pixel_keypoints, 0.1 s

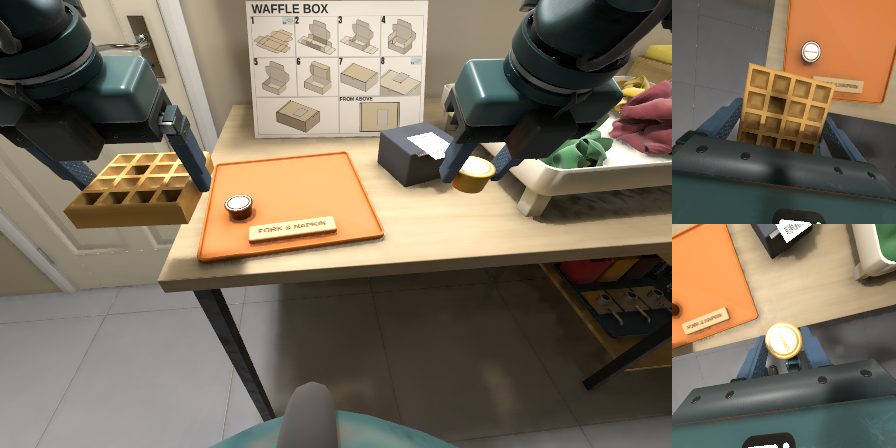R 154 -61 332, -2 41 91, 100 -5 5, 46. L -200 -46 313, -2 51 86, 100 -5 5, 105. Base. Head -4 42. Camera 340, 0 -74 -67

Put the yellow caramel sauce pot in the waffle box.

R706279500609419500661415500 L221274499369430499252437500 B500497500
